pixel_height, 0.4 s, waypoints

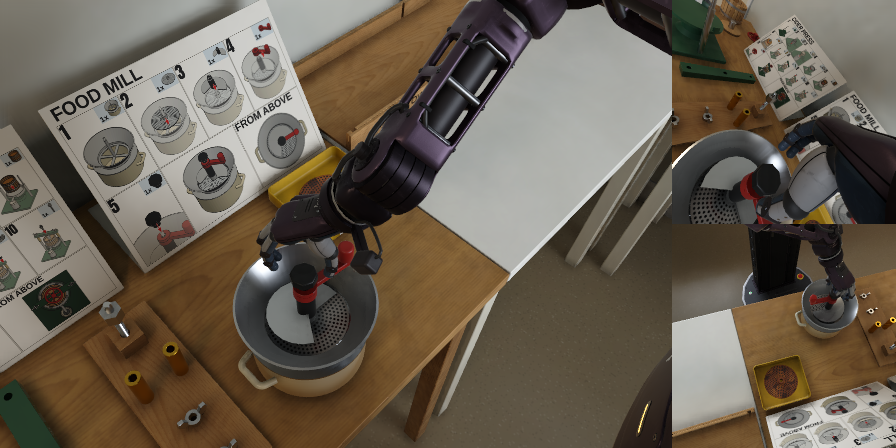R -43 575 379, 0 100 0, -97 0 24, 55, tips 12 5 104, 20 73 105, 5 73 106, -8 33 55, -18 32 50. Base. Camera 804, 0 79 61, 100 0 0

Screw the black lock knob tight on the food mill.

R315253265500500500501t500499500i500500500m500501500r500500500l500500500 B500500500
